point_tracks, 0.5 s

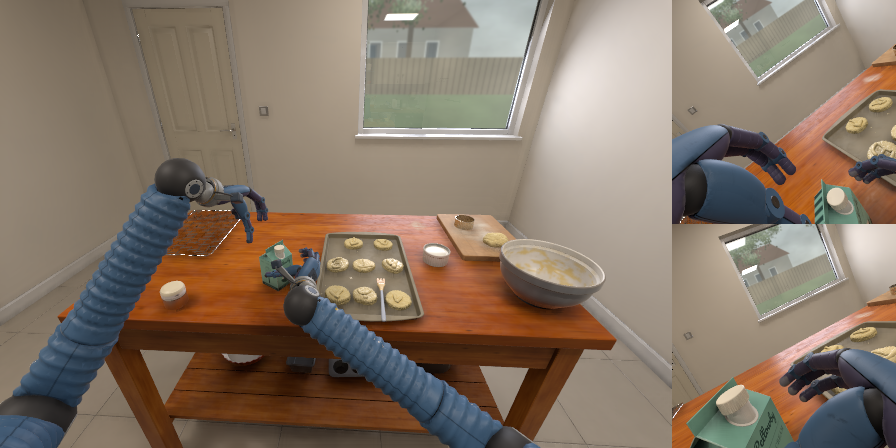R -147 118 841, -65 -3 76, 69 -42 58, 112, tips 15 -22 141, 23 105 142, 6 105 142, -11 106 138. L -212 8 741, 25 74 62, -18 66 -73, 69, tips 15 1 143, 24 -84 143, 6 -84 142, -9 -31 70. Camera 566, 0 -90 -45
0: (309.2, 268.8, 0.750)
1: (267.1, 274.3, 0.802)
2: (302.5, 251.9, 0.880)
3: (0.015, -0.022, 0.141)
4: (0.023, 0.105, 0.142)
5: (0.006, 0.105, 0.142)
6: (-0.011, 0.106, 0.138)
10: (232.5, 188.5, 0.667)
11: (247.4, 237.9, 0.709)
12: (260.7, 215.0, 0.774)
13: (0.015, 0.001, 0.143)
14: (0.024, -0.084, 0.143)
15: (0.006, -0.084, 0.142)
16: (-0.009, -0.031, 0.070)

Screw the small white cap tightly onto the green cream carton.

0: (328.9, 251.6, 0.690)
1: (281.9, 258.9, 0.741)
2: (318.6, 236.1, 0.819)
3: (0.015, -0.023, 0.140)
10: (206.7, 189.2, 0.617)
11: (236.2, 236.3, 0.674)
12: (240.8, 209.7, 0.733)
